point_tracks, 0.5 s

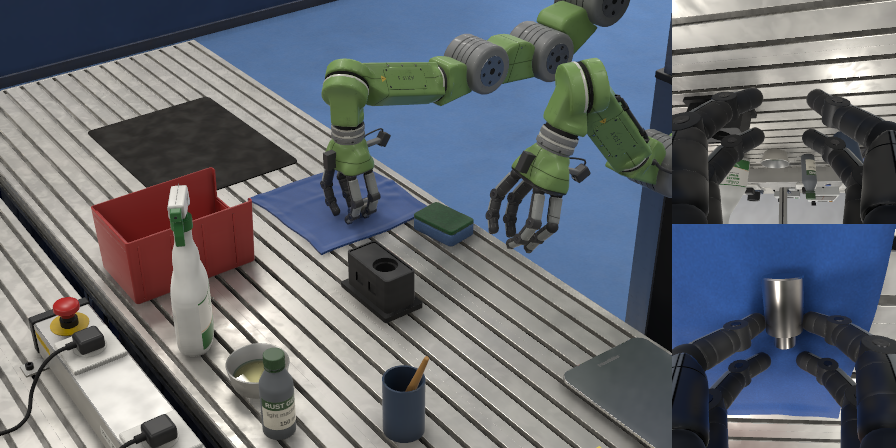R 27 -27 2016, 3 85 52, 61 40 -69, 27, tips 18 -21 147, 18 22 147, -18 18 147, -18 -20 147. L 276 17 1699, -36 88 32, 43 46 -78, 33, tips 18 25 147, 18 -24 146, -18 -24 146, -18 24 146. Camera 1055, -3 -85 -52
0: (347.7, 151.2, 1.953)
1: (341.8, 203.7, 2.032)
2: (357.3, 213.5, 2.000)
3: (0.018, -0.021, 0.147)
4: (0.018, 0.022, 0.147)
5: (-0.018, 0.018, 0.147)
6: (-0.018, -0.020, 0.147)
10: (544.0, 165.2, 1.661)
11: (521.1, 241.9, 1.678)
12: (502.2, 226.1, 1.720)
13: (0.018, 0.025, 0.147)
14: (0.018, -0.024, 0.146)
15: (-0.018, -0.024, 0.146)
16: (-0.018, 0.024, 0.146)

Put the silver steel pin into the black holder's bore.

0: (347.7, 151.3, 1.953)
1: (341.4, 203.5, 2.033)
2: (357.7, 213.9, 1.999)
3: (0.018, -0.023, 0.147)
5: (-0.018, 0.007, 0.147)
6: (-0.018, -0.010, 0.147)
10: (544.0, 165.4, 1.661)
11: (521.2, 242.1, 1.678)
12: (502.1, 226.2, 1.720)
13: (0.018, 0.025, 0.146)
14: (0.018, -0.025, 0.146)
15: (-0.018, -0.025, 0.146)
16: (-0.018, 0.025, 0.146)
